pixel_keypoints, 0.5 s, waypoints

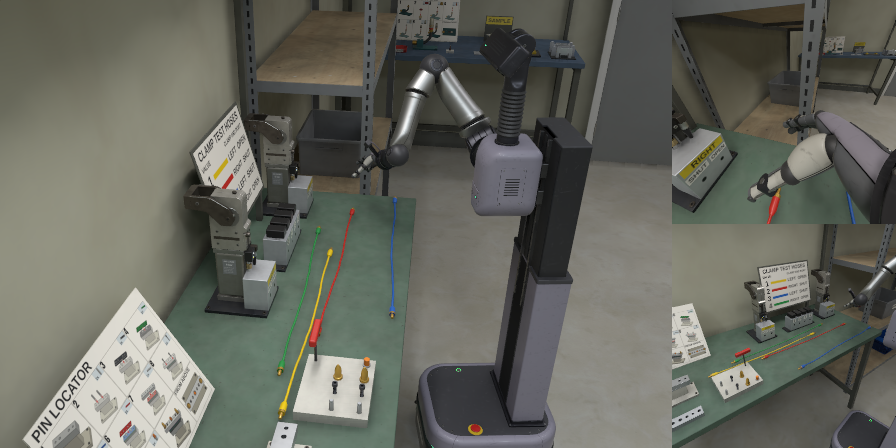R 71 -180 2169, -75 48 45, 22 -46 86, 81, tips 13 -11 103, 20 89 104, 5 90 105, -9 34 56. Base. Camera 1893, 1 -88 -48

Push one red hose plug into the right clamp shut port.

R548389500517427500523409500t500500500i500500500m500500500r500499500 B562506510
